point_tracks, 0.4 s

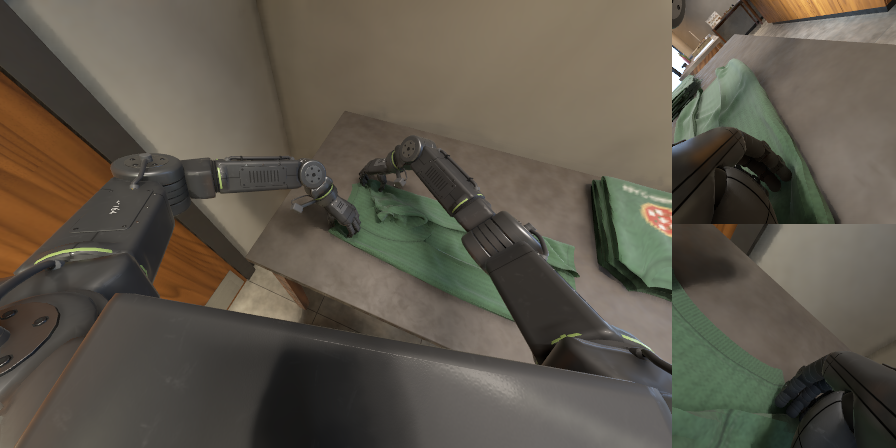R 117 -126 738, 1 51 86, -88 -41 25, 44, tips 12 8 105, 18 65 105, 3 65 105, -10 66 102, -23 67 92. L 16 17 655, 2 51 86, -88 -41 26, 41, tips 13 -13 104, 18 -67 105, 3 -67 105, -10 -65 103, -23 -66 92. Base. Camera 588, 0 -50 -86
0: (376.0, 157.0, 0.634)
1: (379.6, 188.3, 0.730)
2: (361.7, 181.1, 0.745)
3: (0.012, 0.008, 0.105)
4: (0.018, 0.065, 0.105)
5: (0.003, 0.065, 0.105)
6: (-0.010, 0.066, 0.102)
7: (-0.023, 0.067, 0.092)
10: (340.7, 205.0, 0.552)
11: (331.5, 224.5, 0.663)
12: (349.8, 233.1, 0.648)
13: (0.013, -0.013, 0.104)
14: (0.018, -0.067, 0.105)
15: (0.003, -0.067, 0.105)
16: (-0.010, -0.065, 0.103)
17: (-0.023, -0.066, 0.092)
base: (0.000, 0.000, 0.000)

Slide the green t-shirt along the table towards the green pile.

0: (376.3, 158.8, 0.640)
1: (377.3, 188.8, 0.738)
2: (363.9, 183.3, 0.749)
3: (0.012, 0.014, 0.104)
4: (0.018, 0.063, 0.105)
6: (-0.010, 0.064, 0.102)
10: (340.6, 206.0, 0.557)
11: (336.9, 227.9, 0.663)
12: (342.9, 230.8, 0.658)
13: (0.016, -0.049, 0.093)
14: (0.017, -0.045, 0.101)
15: (0.003, -0.055, 0.103)
16: (-0.010, -0.059, 0.103)
17: (-0.023, -0.060, 0.092)
